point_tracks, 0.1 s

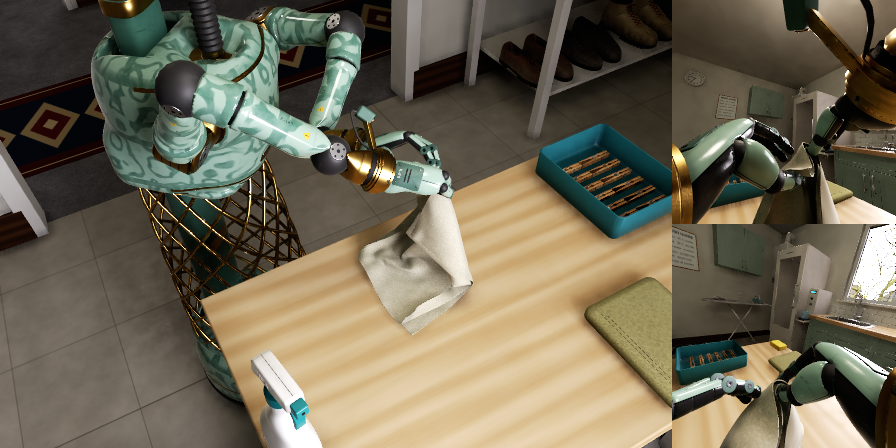R 165 -56 916, 51 16 84, 81 23 -54, 0, tips 10 34 105, 15 42 105, 5 38 53. L 139 -76 943, 61 75 -25, -71 66 24, 22, tips 13 -21 105, 20 -56 105, 5 -56 105. Camera 1626, -6 -68 -73
0: (410.8, 168.1, 0.815)
1: (436.7, 185.4, 0.922)
2: (448.5, 188.0, 0.911)
3: (0.010, 0.034, 0.105)
4: (0.015, 0.042, 0.105)
5: (0.005, 0.038, 0.053)
10: (375.0, 121.5, 0.973)
11: (412.9, 184.1, 0.948)
12: (432.6, 166.1, 0.938)
13: (0.013, -0.021, 0.105)
14: (0.020, -0.056, 0.105)
15: (0.005, -0.056, 0.105)

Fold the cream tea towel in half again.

0: (410.8, 168.0, 0.815)
1: (436.7, 185.3, 0.922)
2: (448.5, 187.9, 0.911)
3: (0.014, 0.053, 0.097)
4: (0.017, 0.023, 0.095)
10: (373.7, 122.6, 0.973)
11: (413.4, 183.4, 0.947)
12: (429.2, 169.0, 0.939)
13: (0.013, -0.025, 0.105)
14: (0.020, -0.050, 0.105)
15: (0.005, -0.051, 0.105)
